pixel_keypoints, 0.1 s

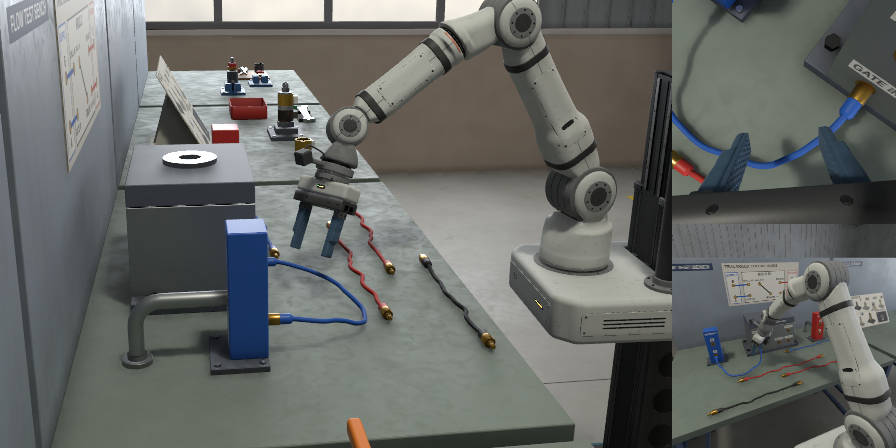R -43 40 1583, -28 96 -4, -78 -20 60, 62. Camera 630, 1 -95 -31

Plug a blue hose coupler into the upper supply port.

R486427530491526531453514524
